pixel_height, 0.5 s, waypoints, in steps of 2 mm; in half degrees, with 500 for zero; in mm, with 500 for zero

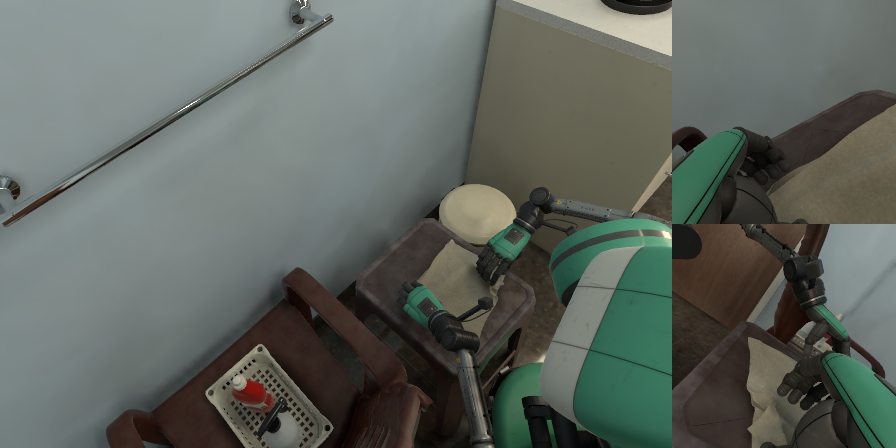R 299 1076 565, -26 92 -29, -70 -38 -60, 48, tips 15 15 124, 21 78 125, 4 78 126, -12 78 122, -27 81 109. L 96 1076 507, -2 91 42, 61 34 -72, 50, tips 15 -14 124, 21 -79 125, 4 -80 125, -12 -80 122, -27 -82 109. Camera 1611, -10 81 58, 99 12 0

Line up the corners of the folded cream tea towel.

R496276262498500502499t500501500m500500500r500500500l500500500 L419300262501500500499t500500500r500500500l500500500
